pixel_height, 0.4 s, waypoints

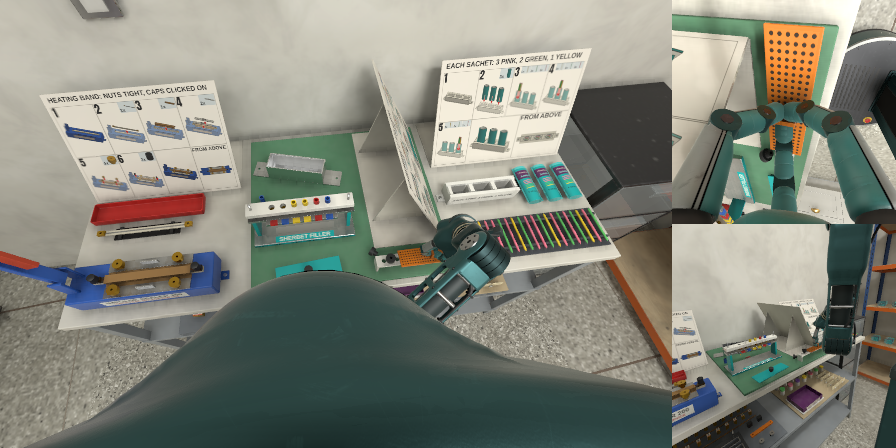R 246 703 298, -13 98 15, -35 10 -93, 2, tips 0 -8 151, 6 3 152, -12 7 154. Base. Head -7 62. Camera 773, 0 88 47, 100 0 0

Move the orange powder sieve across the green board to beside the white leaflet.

R433250070500500500519t500486501i513507500m493504498 E501500
